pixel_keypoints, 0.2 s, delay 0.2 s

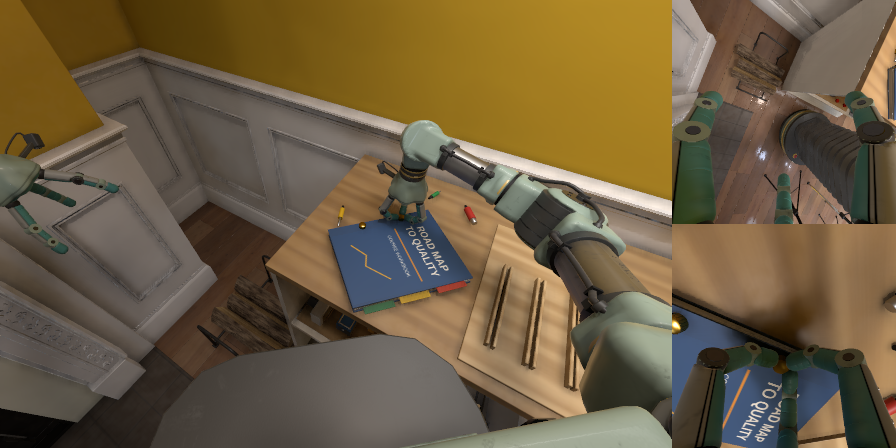R 174 -16 760, 0 65 76, 98 -14 12, 12, tips 0 -16 132, 10 6 130, -8 12 131. L -524 -26 579, 38 47 80, 81 -59 -4, 142, tips 0 82 147, 71 -41 147, -71 -41 147. Base. Head -9 49. Camera 587, 0 -66 -75

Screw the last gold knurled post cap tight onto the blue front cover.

R572440499556492498570490499t500498500i501501500m498501500 L167427500275445500215514500t500500500i500500500m500500500 B500500500
